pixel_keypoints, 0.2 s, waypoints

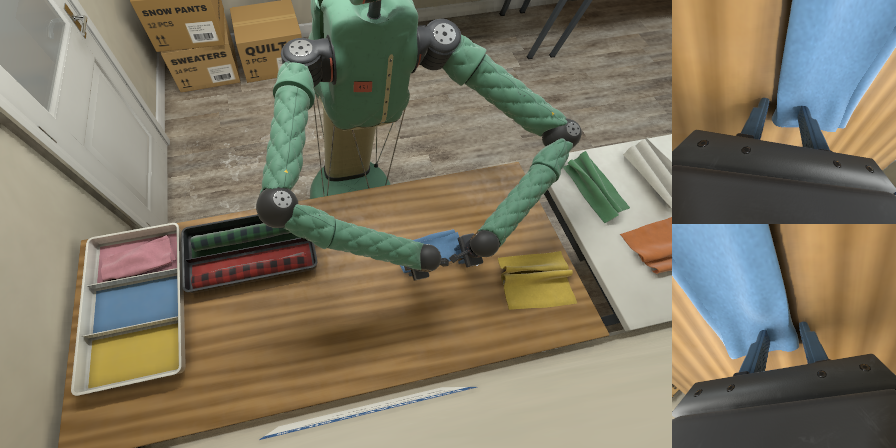R 280 163 1313, -5 26 96, 22 95 -24, 42. L 475 119 1335, -5 26 96, -21 -95 25, 42. Base. Camera 1272, 1 -43 -90

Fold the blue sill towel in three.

R582556503570551502575575503 L635536502619533502624556502
